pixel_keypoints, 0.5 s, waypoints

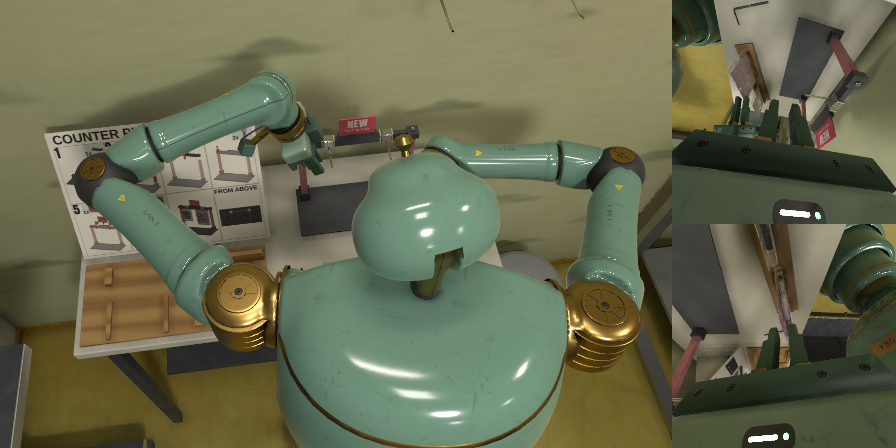R 120 19 1234, -32 63 71, 46 76 -46, 14. L -37 -115 1166, 35 43 83, -14 -85 50, 16. Base. Camera 1232, 0 -51 -86

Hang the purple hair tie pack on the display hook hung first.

R581459506 L444375489475412488477436487 B500500500
